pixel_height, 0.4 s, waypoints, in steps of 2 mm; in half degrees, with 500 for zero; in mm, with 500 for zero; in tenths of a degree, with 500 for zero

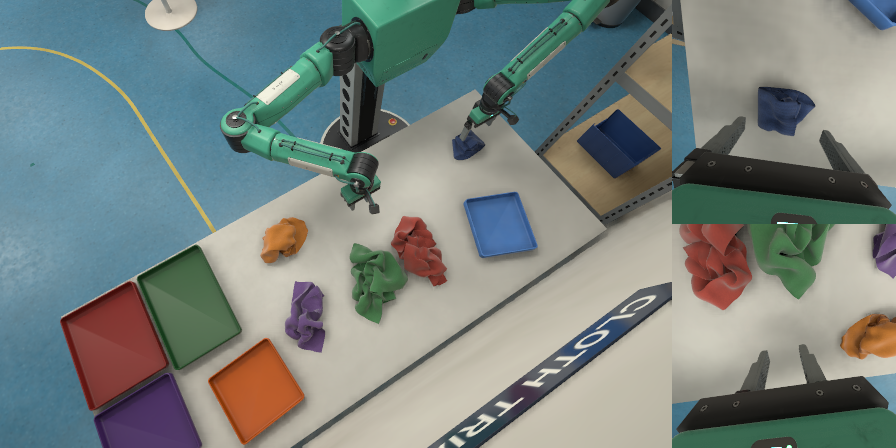R 58 1044 465, 0 100 0, -85 0 -53, 44. L 492 1112 781, 1 100 -1, -85 0 -52, 110. Base. Camera 2015, -1 94 35, 100 1 0

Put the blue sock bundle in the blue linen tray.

R358201485500500500500 L474128450501500500500 B501500500
